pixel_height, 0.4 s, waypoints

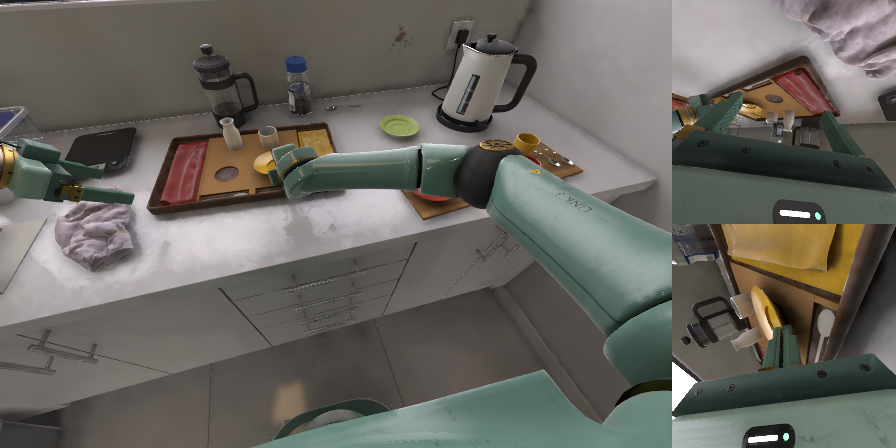R -135 409 489, -37 59 72, 27 81 -52, 2. L -430 320 344, 37 77 53, -82 0 58, 109. Base. Head -12 52. Camera 450, 0 79 62, 100 0 0

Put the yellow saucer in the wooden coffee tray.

R282171039500500500498 L108184131 B500500500 E500500
